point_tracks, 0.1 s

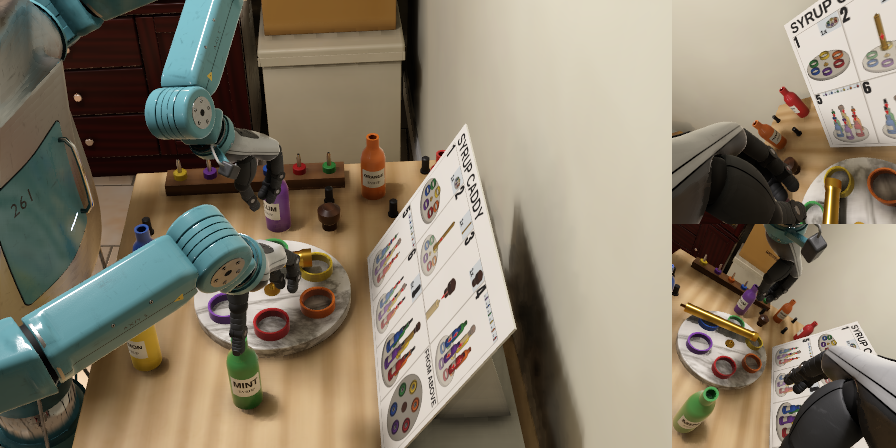R -90 108 1116, 4 77 64, 42 -59 68, 96, tips 15 -12 123, 21 106 124, 4 106 125. L -110 -38 1335, 4 77 64, -67 50 -55, 10, tips 15 -34 124, 21 -59 125, 4 -60 125. Base. Camera 1026, -4 -77 -64
0: (251.9, 237.4, 1.039)
1: (237.7, 344.0, 1.076)
2: (283.1, 281.3, 1.155)
3: (0.015, -0.012, 0.123)
4: (0.021, 0.106, 0.124)
5: (0.004, 0.106, 0.125)
10: (252.2, 129.2, 1.258)
11: (252.6, 202.3, 1.327)
12: (267.4, 192.4, 1.344)
13: (0.015, -0.034, 0.124)
14: (0.021, -0.059, 0.125)
15: (0.004, -0.060, 0.125)
base: (0.000, 0.000, 0.000)

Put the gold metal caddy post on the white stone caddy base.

0: (251.6, 237.5, 1.039)
1: (237.5, 344.1, 1.076)
2: (282.9, 281.4, 1.156)
10: (252.3, 130.8, 1.261)
11: (250.4, 203.8, 1.330)
12: (269.7, 193.8, 1.346)
13: (0.015, -0.032, 0.124)
14: (0.021, -0.062, 0.125)
15: (0.004, -0.062, 0.125)
